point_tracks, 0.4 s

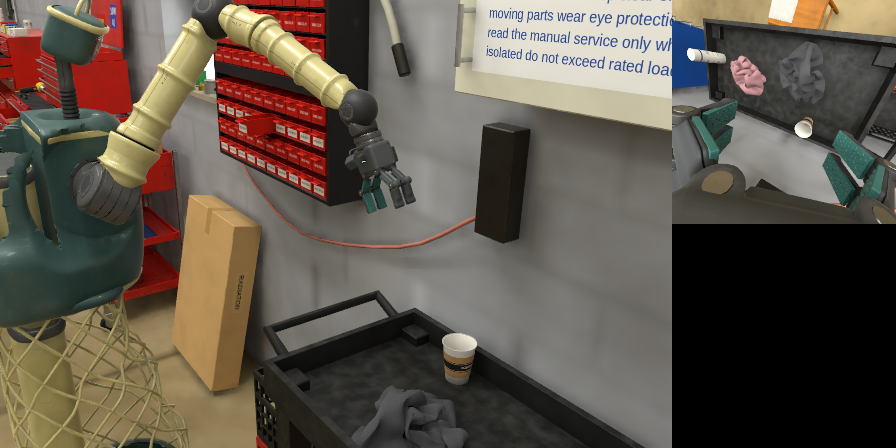R 124 -36 1396, 32 94 8, -43 7 90, 112. Camera 981, 0 -93 -36
0: (373.2, 155.9, 1.386)
1: (405.6, 204.0, 1.336)
2: (375.8, 209.4, 1.455)

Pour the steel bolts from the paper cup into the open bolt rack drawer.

0: (374.7, 199.6, 1.429)
1: (412.4, 243.8, 1.383)
2: (385.9, 246.1, 1.505)
